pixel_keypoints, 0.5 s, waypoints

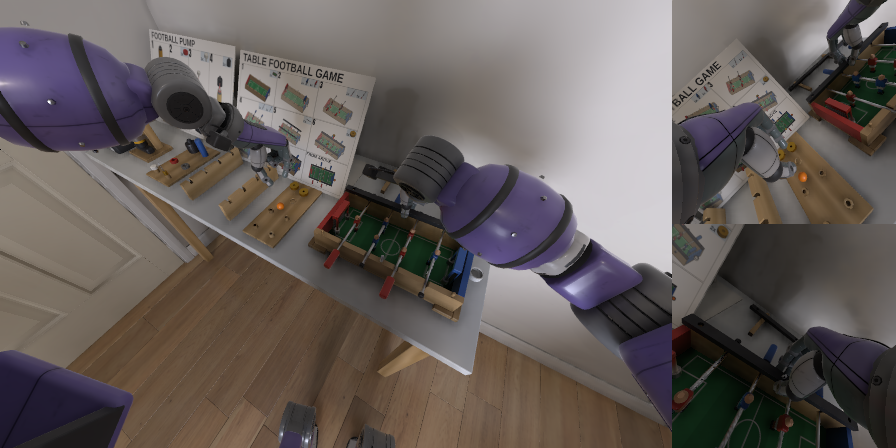R 165 -33 520, 1 61 79, 49 -69 53, 11, tips 15 35 124, 24 61 125, 7 61 125, -10 42 56. L -131 -105 499, 0 62 78, -71 55 -44, 13, tips 15 -27 124, 15 -67 125, 6 -44 74, -10 -40 66. Base. Head 14 52. Camera 1237, 0 -62 -78

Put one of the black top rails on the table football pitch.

R584418508567484513570475501t501516495i499493497m499491496r500500500 L427350500435432503446424497t500501500i500500500m500500499r500500499 B500500500
